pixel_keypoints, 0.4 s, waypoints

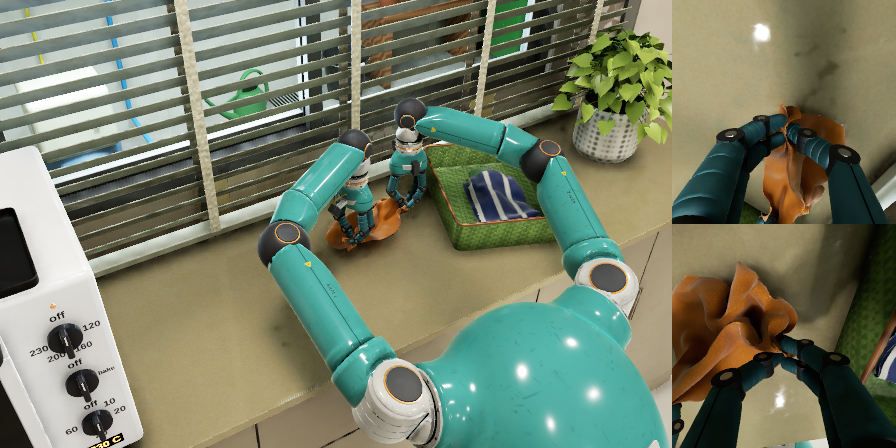R 168 -55 1631, 2 78 62, 94 -24 26, 0, tips 0 -9 146, 12 4 147, -12 3 146. L 40 26 1528, 2 78 63, -78 -38 50, 0, tips 0 11 146, 12 -5 147, -12 -4 147. Base. Camera 1055, -1 -78 -62

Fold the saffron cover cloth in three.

R572364470565434470573428474t500512495i500492496m500492497 L517420459513486461520491461t500488495i500509496m500510496
